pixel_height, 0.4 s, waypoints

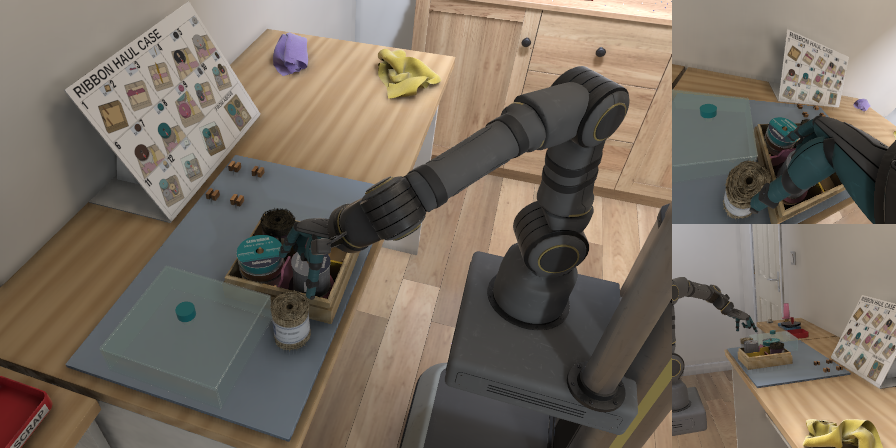R -57 616 570, -35 92 -19, -49 0 87, 55, tips 12 -7 104, 13 85 105, 5 36 62. Base. Camera 749, 0 67 74, 100 0 0

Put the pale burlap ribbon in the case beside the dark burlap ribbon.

R290303084500501500501t500501500i500499500m500500499 B500500500
